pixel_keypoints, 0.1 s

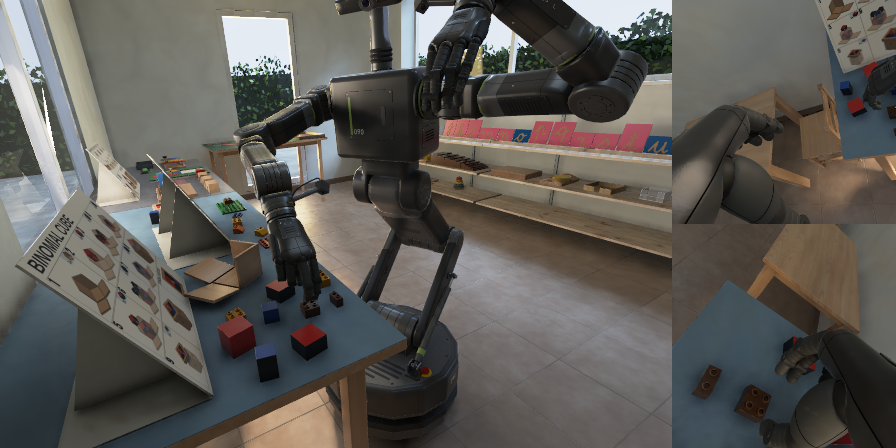R -61 123 675, 7 93 35, 40 30 -87, 47, tips 15 16 124, 24 78 125, 6 78 125, -10 41 66, -22 39 59. L 180 -201 570, 6 94 34, 62 -30 72, 96, tips 15 12 123, 21 -106 124, 4 -106 125, -13 -107 122, -28 -104 102. Base. Camera 1146, -6 -94 -34

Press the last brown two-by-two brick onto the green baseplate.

R462513504463588499473609507t500500500i500500500m500500500r500500500l500500500 L610192501619314501592319501 B500500500
